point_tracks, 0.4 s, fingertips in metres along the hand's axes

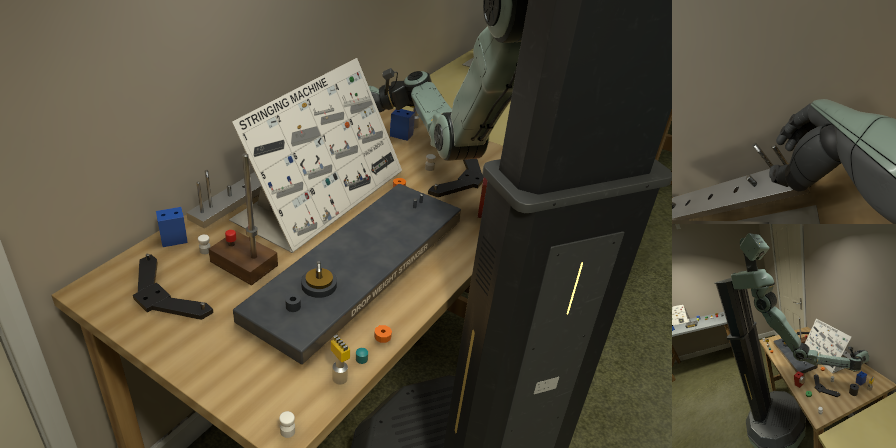R -34 -272 1747, -75 65 -11, -55 -53 65, 36, tips 19 29 149, 31 84 150, 8 84 150, -13 48 80. Base. Camera 895, 1 -81 -59
0: (356.2, 90.2, 1.760)
1: (328.0, 123.8, 1.729)
2: (316.4, 114.7, 1.765)
3 thumb: (0.019, 0.029, 0.149)
4 index: (0.031, 0.084, 0.150)
5 middle: (0.008, 0.084, 0.150)
6 ring: (-0.013, 0.048, 0.080)
base: (0.000, 0.000, 0.000)

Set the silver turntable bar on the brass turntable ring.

0: (353.0, 92.6, 1.759)
1: (324.7, 126.3, 1.728)
2: (313.2, 117.1, 1.764)
6 ring: (-0.013, 0.049, 0.081)
